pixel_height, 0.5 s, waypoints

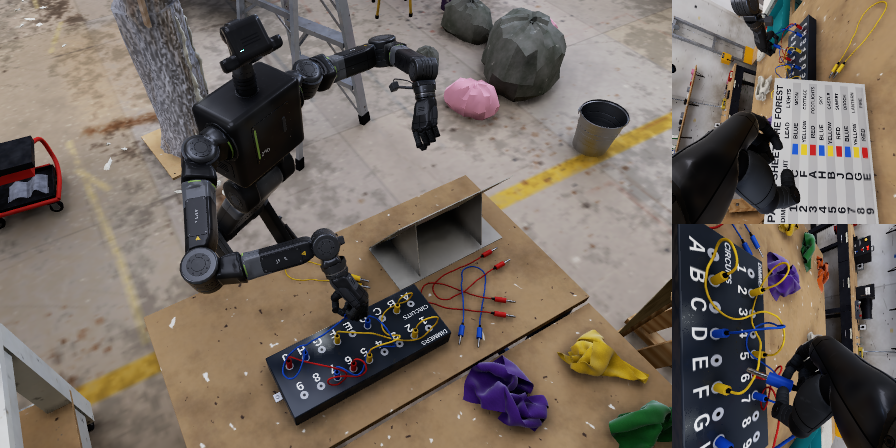R -4 1167 641, -26 87 -42, 93 12 -33, 3, tips 17 34 106, 18 58 108, 6 45 63, -10 43 56, -22 41 51. L 258 1030 1163, 39 90 -17, 39 0 92, 16, tips 17 -25 106, 17 -69 108, 7 -44 74, -10 -40 66, -21 -39 59. Base. Camera 1365, -2 77 64, 100 3 0

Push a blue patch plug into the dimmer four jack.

R380341154463521502497t502517491i504483489m500499500r500500500l501499501 L428143334500500500501t500501501i500500500m500500500r500500499l500500500 B500500500
